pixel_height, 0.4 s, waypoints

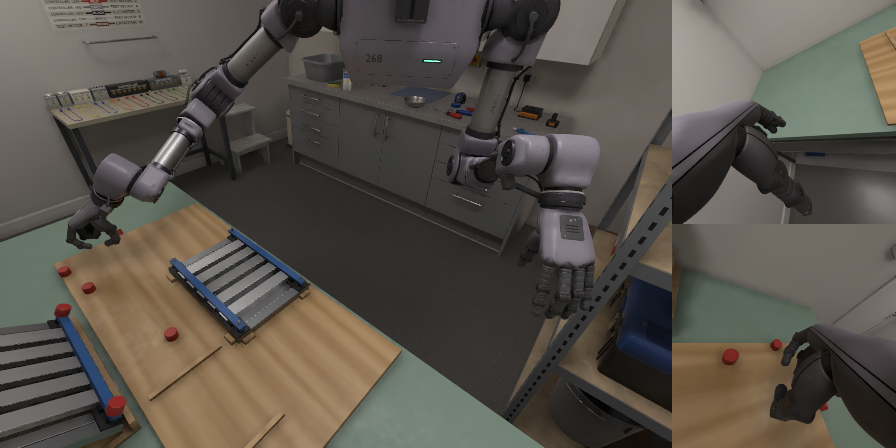R -591 549 630, 0 100 0, -99 0 -11, 15, tips 16 25 108, 23 67 110, 5 43 74, -11 41 66, -27 37 59. L 355 421 397, 0 100 0, 15 0 99, 96, tips 15 12 123, 26 -105 124, 5 -106 125, -16 -106 122, -40 -102 103. Base. Camera 634, 1 60 80, 100 -2 0

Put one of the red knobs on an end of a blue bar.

R100245086500500500501t500500500i500501500m500500500r500500499l500500500 L531283214 B441461548
